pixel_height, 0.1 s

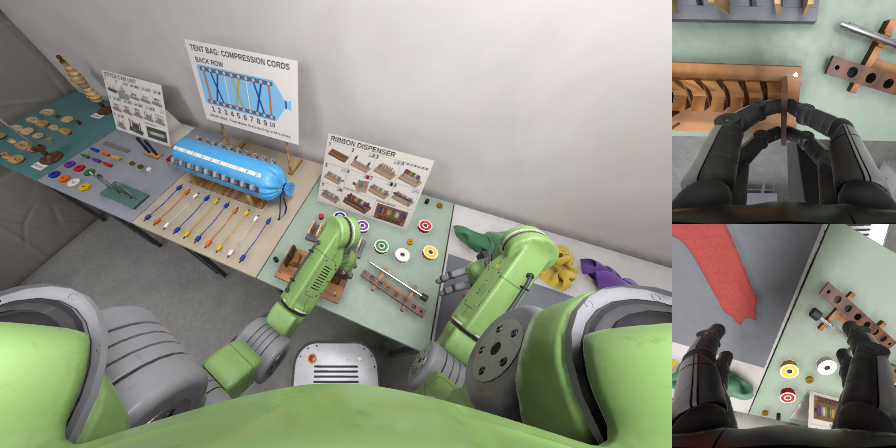R 385 660 202, 0 100 0, -100 0 0, 126, tips 18 -74 147, 18 74 147, -18 74 147, -18 -74 147. L 13 723 277, 0 100 0, 92 0 -38, 0, tips 18 8 145, 18 -8 144, -18 -8 144, -18 8 144. Base. Head 0 57. Camera 826, 0 84 54, 100 0 0

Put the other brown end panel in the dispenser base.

R465286167 L339270098500500500500t500478487i500531480m500531480r500470481 B500500500 E499500
